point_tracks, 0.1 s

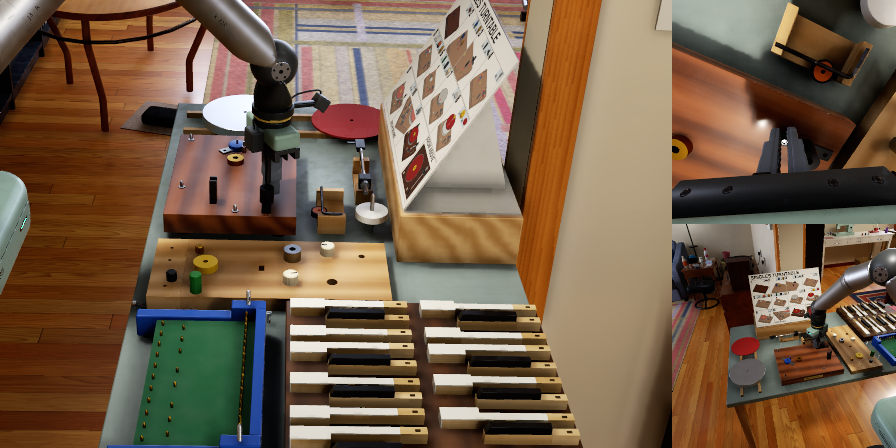R -111 -66 1755, -5 86 51, 50 47 -73, 7. Base. Camera 1673, 5 -86 -51
0: (271.7, 120.8, 1.694)
1: (266.6, 181.0, 1.765)
2: (273.7, 187.9, 1.745)
base: (0.000, 0.000, 0.000)

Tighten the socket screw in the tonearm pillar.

0: (272.0, 120.6, 1.694)
1: (268.0, 181.7, 1.763)
2: (273.4, 186.8, 1.748)
